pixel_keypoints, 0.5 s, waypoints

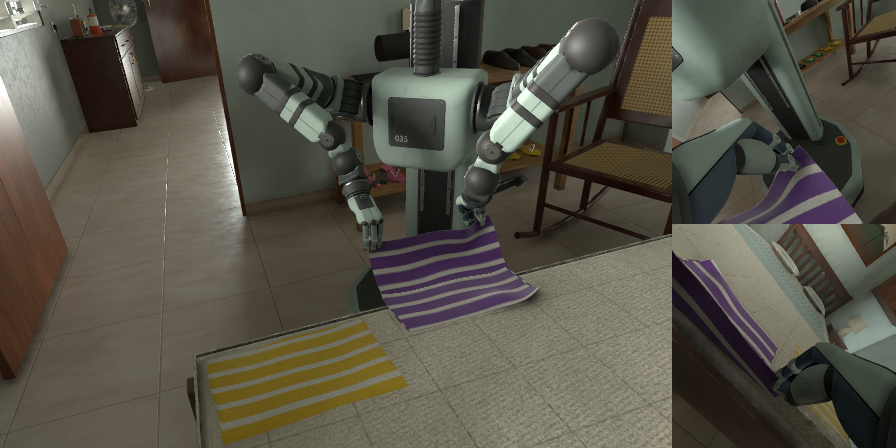R 89 48 1059, 12 93 34, 28 30 -91, 0, tips 13 37 103, 18 42 106, 3 41 107, -11 39 102. L 346 -7 1127, 39 76 53, 30 44 -85, 0, tips 13 -33 106, 18 -44 106, 3 -42 106, -11 -39 102. Camera 636, -7 -88 -47

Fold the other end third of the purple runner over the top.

R546461439550541435554544434t506535477i497475485m502485490r500501500 L649433453665507435658500444t506453470i497526485m502515491r500501499
